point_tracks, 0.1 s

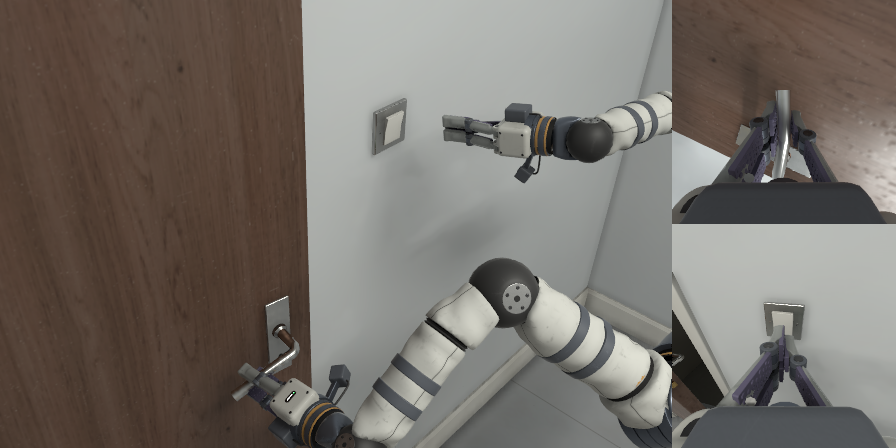R 202 -167 1214, -83 -16 54, 54 -48 69, 0. L -122 229 1044, -65 -24 72, -40 -70 -60, 15. Camera 1786, 0 -82 -57
0: (519.5, 132.8, 1.150)
1: (449.7, 128.6, 1.207)
2: (454.6, 124.1, 1.221)
10: (302.9, 412.6, 0.958)
11: (247.0, 370.9, 1.033)
12: (258.1, 384.2, 1.054)

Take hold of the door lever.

0: (518.8, 132.6, 1.151)
1: (449.1, 128.5, 1.208)
2: (454.0, 124.0, 1.222)
10: (292.5, 398.2, 0.994)
11: (240.6, 363.8, 1.074)
12: (248.3, 369.6, 1.087)
